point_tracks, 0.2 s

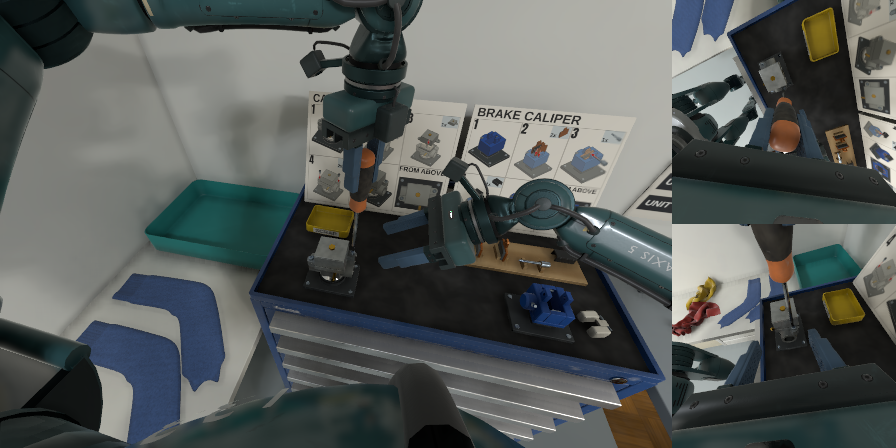R 89 32 465, -81 27 51, 21 -68 70, 66. L 36 -67 407, -4 71 70, 75 -45 49, 29. Base. Head 15 44. Camera 474, 0 -72 -70
0: (465.7, 222.8, 0.403)
1: (386.7, 263.1, 0.435)
2: (390.9, 224.8, 0.495)
10: (370.5, 89.7, 0.323)
11: (371.9, 170.5, 0.420)
12: (347.9, 183.0, 0.395)
base: (0.000, 0.000, 0.000)
head: (0.254, 0.770)

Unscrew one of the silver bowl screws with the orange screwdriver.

0: (465.5, 223.1, 0.403)
1: (386.6, 263.4, 0.435)
2: (390.8, 225.0, 0.495)
10: (370.5, 90.7, 0.320)
11: (367.1, 176.5, 0.408)
12: (353.7, 177.9, 0.404)
